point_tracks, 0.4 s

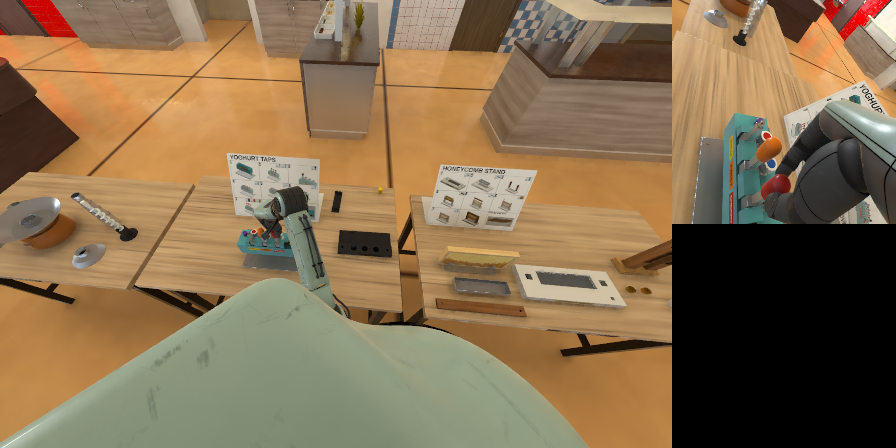R -225 25 802, 0 58 82, -78 -51 36, 9, tips 19 35 148, 21 73 150, 8 54 76, -13 51 68. Base. Head 53 55. Camera 902, 0 -57 -82
0: (263.4, 208.7, 0.704)
1: (274.9, 232.0, 0.796)
2: (269.4, 227.8, 0.807)
3: (0.019, 0.035, 0.148)
4: (0.021, 0.073, 0.150)
5: (0.008, 0.054, 0.076)
6: (-0.013, 0.051, 0.068)
base: (0.000, 0.000, 0.000)
head: (0.926, 0.960)

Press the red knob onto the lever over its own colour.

0: (263.2, 208.0, 0.702)
1: (273.8, 230.8, 0.796)
2: (270.0, 227.9, 0.803)
3: (0.022, 0.052, 0.144)
4: (0.023, 0.057, 0.145)
5: (0.008, 0.053, 0.076)
6: (-0.013, 0.052, 0.067)
base: (0.000, 0.000, 0.001)
head: (0.924, 0.960)
